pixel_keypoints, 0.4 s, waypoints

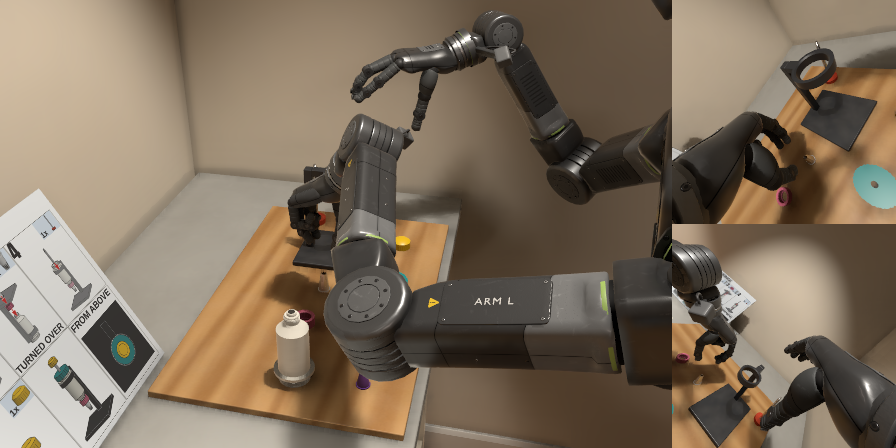R 89 -193 1204, -49 81 33, -85 -36 -38, 96, tips 15 -12 123, 21 106 124, 4 106 125, -13 107 122, -28 104 102. L -19 24 1141, 1 87 49, 76 31 -57, 33, tips 15 -23 124, 24 -71 125, 7 -71 125, -10 -40 66, -21 -39 60. Base. Camera 700, -1 -87 -49

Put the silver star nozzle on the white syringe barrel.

R582234492567350491515302481t500500500 L486434516499542514474524517t500500500i500500500m500500500r500500500l500500500 B500500500
